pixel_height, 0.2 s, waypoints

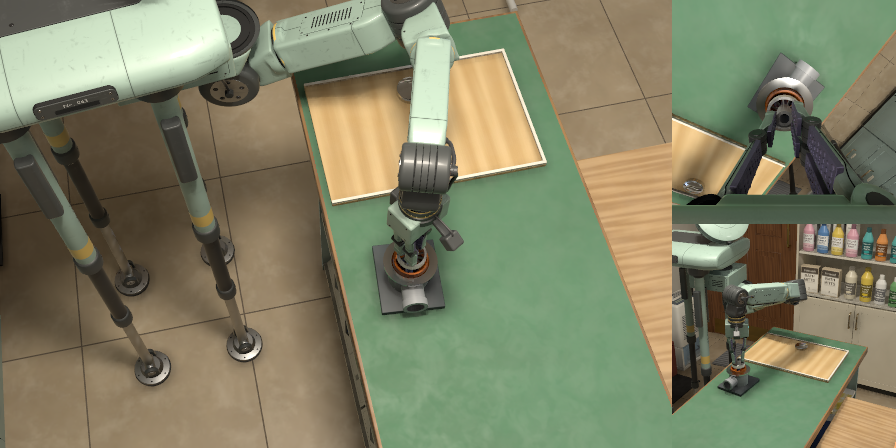R 113 1294 635, 0 100 0, -75 0 -66, 19. Camera 1423, -1 89 46, 100 1 0

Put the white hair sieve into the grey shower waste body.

R411250110500500500491
